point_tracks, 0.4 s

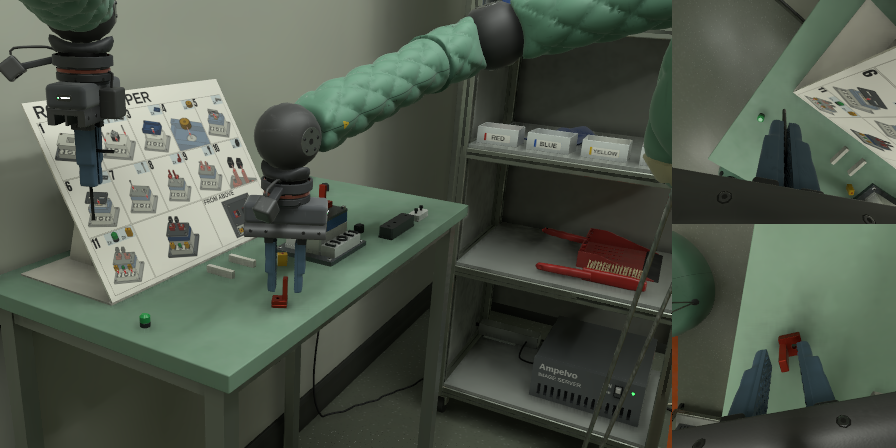R -72 82 970, -4 95 32, -100 -4 0, 26. L -313 -62 877, -5 95 32, 9 -31 95, 3. Base. Camera 1224, 4 -95 -32
0: (285.7, 199.7, 0.932)
1: (300.4, 281.8, 0.970)
2: (268.0, 280.4, 0.970)
10: (83.5, 79.6, 0.839)
11: (94.1, 172.5, 0.888)
12: (86.2, 177.0, 0.866)
base: (0.000, 0.000, 0.000)

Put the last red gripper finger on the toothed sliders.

0: (285.8, 199.9, 0.933)
1: (290.9, 281.6, 0.971)
2: (276.8, 281.0, 0.971)
10: (83.4, 79.6, 0.839)
11: (93.4, 172.9, 0.887)
12: (86.7, 176.7, 0.868)
